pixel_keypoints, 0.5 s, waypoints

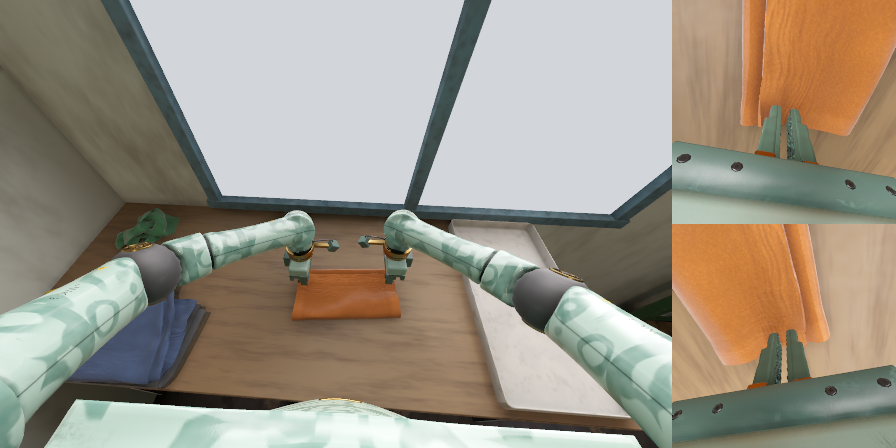R 154 158 727, 0 72 70, 6 -70 71, 8. L -91 160 725, 0 71 70, -6 70 -71, 9. Base. Head 3 50. Camera 1481, 0 -64 -77

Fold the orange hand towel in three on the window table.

R557546515551591510550575518 L465547517467593511470577519 B500500500
